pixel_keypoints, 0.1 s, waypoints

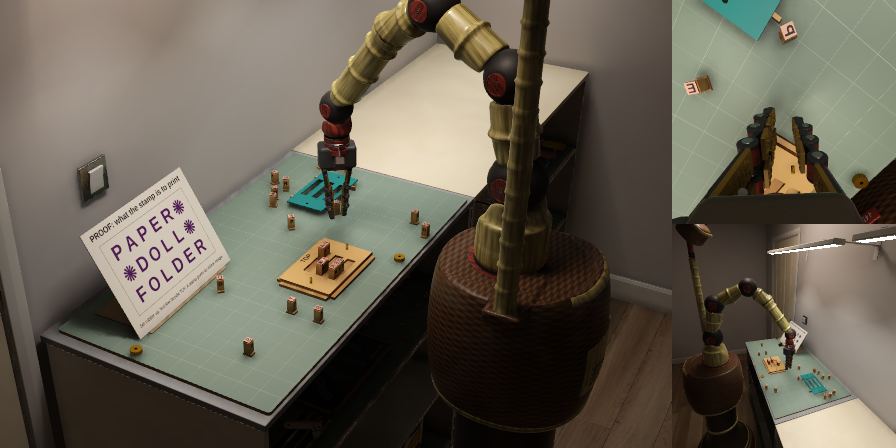R 4 -40 2479, 1 87 50, 99 -7 11, 19. Base. Camera 2228, 0 -86 -51

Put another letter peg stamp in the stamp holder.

R499386534493451532506445536 B501500499
